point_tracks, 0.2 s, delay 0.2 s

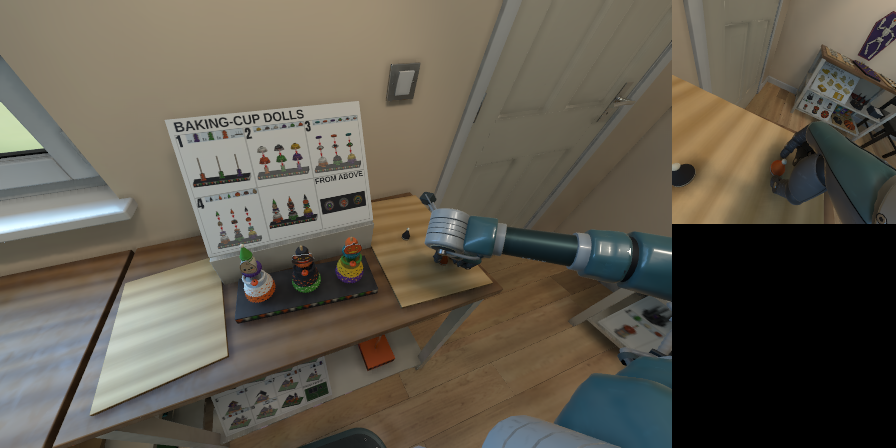R 299 92 612, -5 55 84, 97 -15 16, 16, tips 15 26 124, 15 70 125, 6 43 73, -10 40 65, -21 39 59. Base. Head -14 43. Camera 1280, 0 -73 -68
0: (468.6, 234.6, 0.512)
1: (438.4, 257.9, 0.609)
2: (450.2, 255.5, 0.615)
3: (0.015, 0.026, 0.124)
4: (0.015, 0.070, 0.125)
5: (0.006, 0.043, 0.073)
6: (-0.010, 0.040, 0.065)
7: (-0.021, 0.039, 0.059)
base: (0.000, 0.000, 0.000)
head: (-0.251, 0.752)

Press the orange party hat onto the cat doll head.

0: (466.9, 237.2, 0.517)
1: (436.8, 259.9, 0.614)
2: (449.6, 257.5, 0.621)
3: (0.015, 0.024, 0.124)
4: (0.015, 0.071, 0.125)
5: (0.006, 0.043, 0.075)
6: (-0.010, 0.041, 0.066)
7: (-0.022, 0.039, 0.060)
